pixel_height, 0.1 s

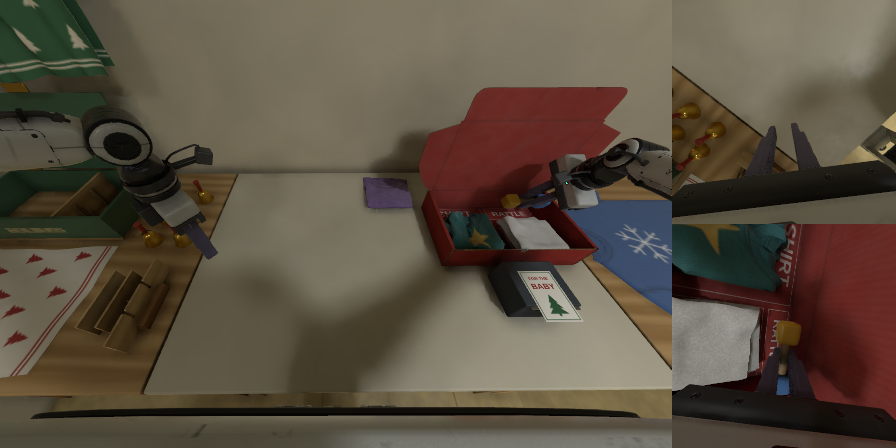R 576 479 493, -1 89 45, 0 -45 89, 15. L -287 410 277, 0 100 0, 76 0 -65, 28. Base. Head 0 50. Camera 551, 0 77 64, 100 0 0

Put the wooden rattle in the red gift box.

R523200071500500500495 L204247142 B500500500 E500500
